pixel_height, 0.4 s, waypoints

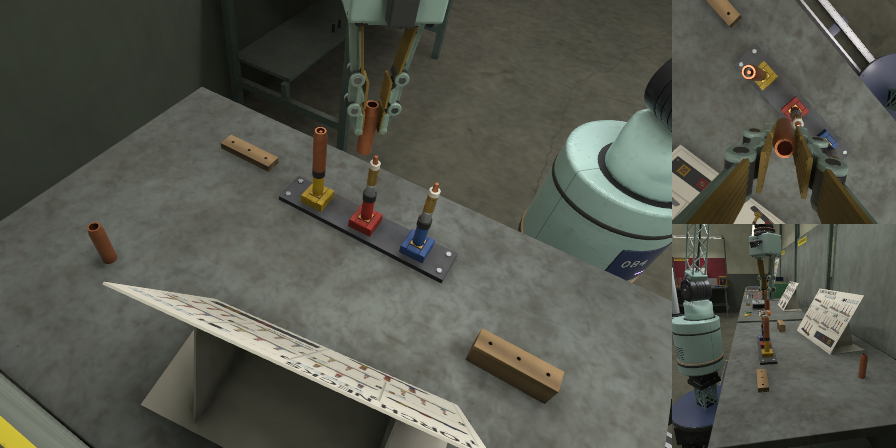R 79 431 581, -2 100 0, 99 2 14, 24. Base. Camera 699, 5 76 65, 100 -6 0

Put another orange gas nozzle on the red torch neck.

R381126248500500497476 B500500500
